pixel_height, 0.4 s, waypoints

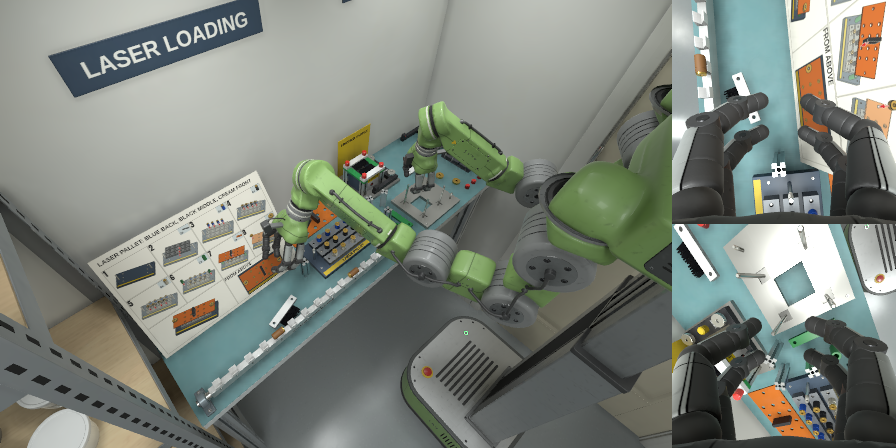R 245 749 772, 2 98 21, 24 20 -95, 41, tips 19 -28 146, 18 28 147, -18 29 147, -18 -28 146. L -149 756 486, -41 86 -29, -58 0 81, 30, tips 18 23 146, 18 -23 146, -18 -23 146, -18 23 147. Base. Camera 874, 0 78 62, 100 0 0

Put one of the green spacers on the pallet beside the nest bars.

R406205085486559491499t500500500i500500500m500500500r500500500 L275259117500500500499t500499500i500501500m500500500r500500500 B500500500
